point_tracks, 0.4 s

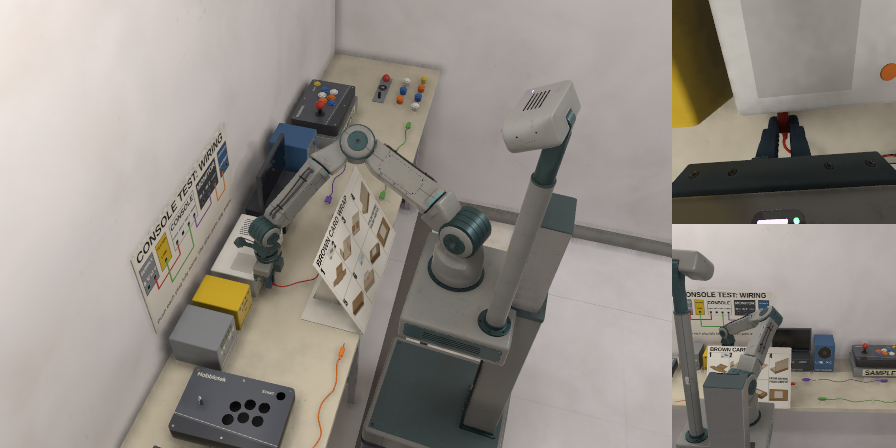R -200 175 1844, -2 69 72, 28 -69 67, 12. Base. Camera 1505, 1 -69 -72
0: (266.1, 255.0, 1.758)
1: (266.8, 285.0, 1.834)
2: (270.6, 277.0, 1.855)
base: (0.000, 0.000, 0.000)

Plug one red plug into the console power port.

0: (265.0, 254.7, 1.758)
1: (266.1, 284.0, 1.836)
2: (269.2, 277.5, 1.854)
